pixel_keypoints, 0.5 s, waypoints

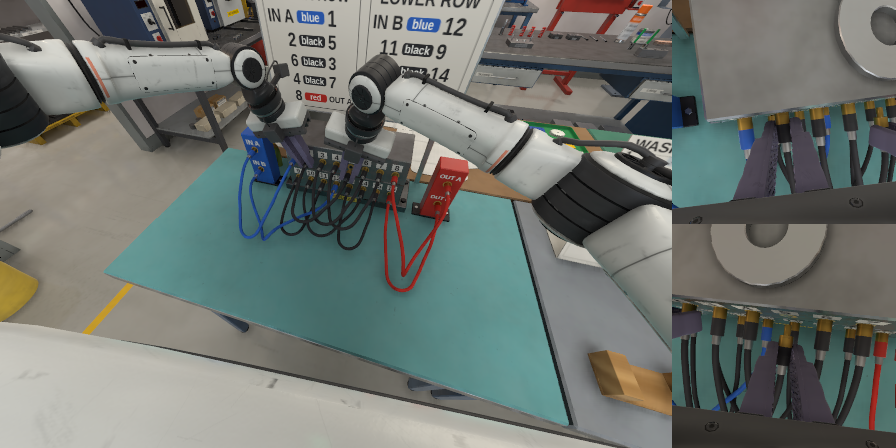R 30 -124 576, -11 31 94, 94 35 -1, 15. L -82 -169 611, 31 40 86, 93 6 -36, 15. Base. Head 10 52. Camera 1369, 0 -62 -79

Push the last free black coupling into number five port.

R520380505507423504514427504 L446356495472407500466408491 B500500500 E500500
